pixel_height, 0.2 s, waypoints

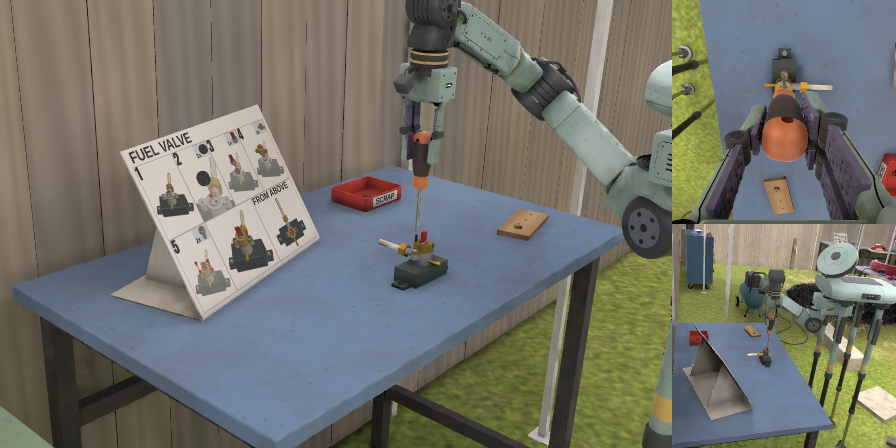R 164 380 1390, 0 100 0, -77 0 64, 31. Base. Camera 631, 1 35 94, 100 -3 0

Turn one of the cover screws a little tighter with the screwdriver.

R421150250500469500469 B500500500
